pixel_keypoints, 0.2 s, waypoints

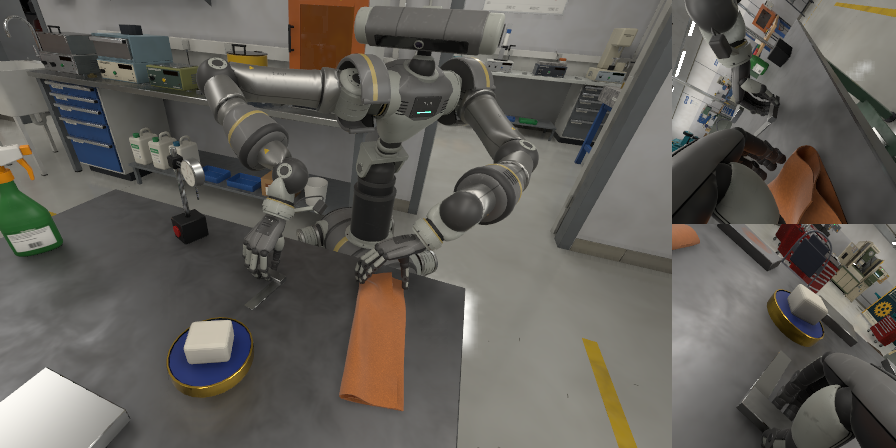R -137 98 650, -7 86 50, -45 42 -79, 15, tips 12 24 105, 18 52 106, 3 52 105, -10 51 102, -24 49 92. L 91 112 639, -25 92 31, 97 24 7, 81, tips 11 12 103, 17 -84 106, 4 -85 106, -10 -80 102, -23 -81 89. Camera 453, 6 -84 -53

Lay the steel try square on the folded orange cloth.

R431494500436566491430573509t499518494i499489497m500496498r501495498l500500500 L578499497573588503528563492t500500500i500500500m500500500r500500500
